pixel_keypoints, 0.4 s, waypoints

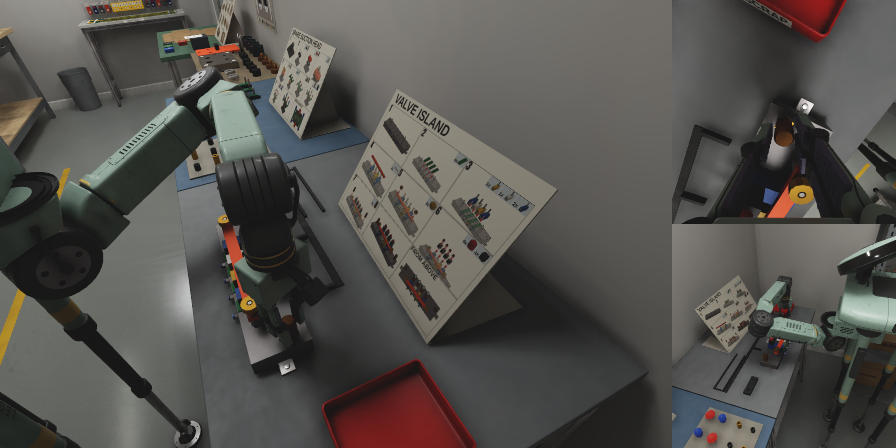R -73 150 522, 6 77 64, -64 52 -56, 28. Base. Camera 517, -6 -77 -64

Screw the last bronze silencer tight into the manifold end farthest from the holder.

R439566501450627509454664492 B500500500
